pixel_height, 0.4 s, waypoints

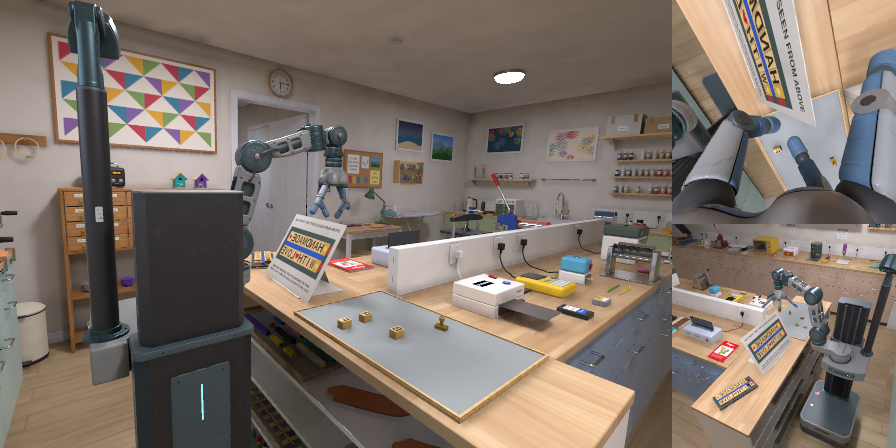R -11 111 1162, 0 100 0, 88 0 -48, 20, tips 0 -20 157, 124 0 138, 0 20 158, -124 0 138. Base. Camera 417, 0 13 99, 100 -3 0

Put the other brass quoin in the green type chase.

R354228262500520500501i500500500m500500500r500500500
